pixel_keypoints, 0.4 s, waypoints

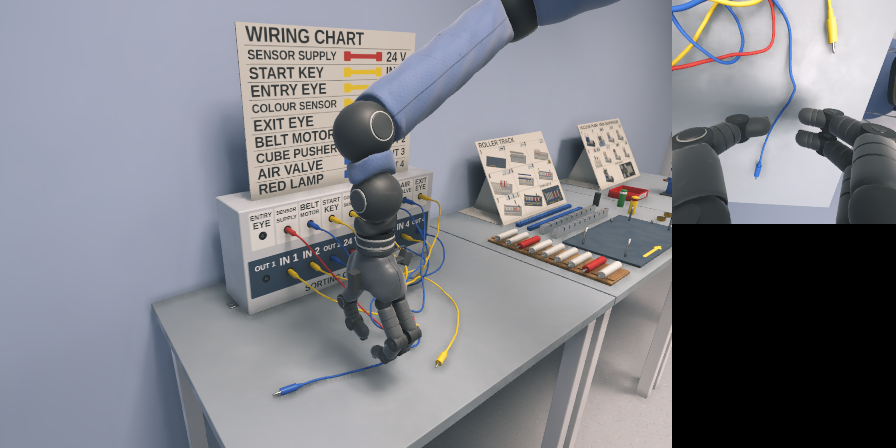R 64 205 681, 2 93 36, 60 28 -75, 30, tips 0 -27 158, 15 26 160, -15 26 160. Base. Camera 493, -1 -93 -36

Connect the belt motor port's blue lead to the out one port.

R475593446470675456486704442t500500500i500500500m500501500 B500500500
